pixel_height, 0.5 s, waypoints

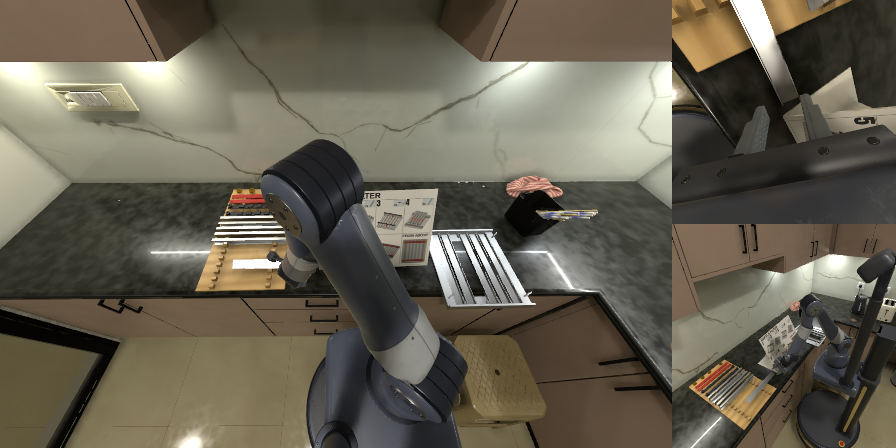R -112 697 372, -5 85 52, 10 -51 85, 40. Base. Head 0 52. Camera 786, 0 78 62, 100 0 0

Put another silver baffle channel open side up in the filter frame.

R294263063499486501500 B500500500 E500500
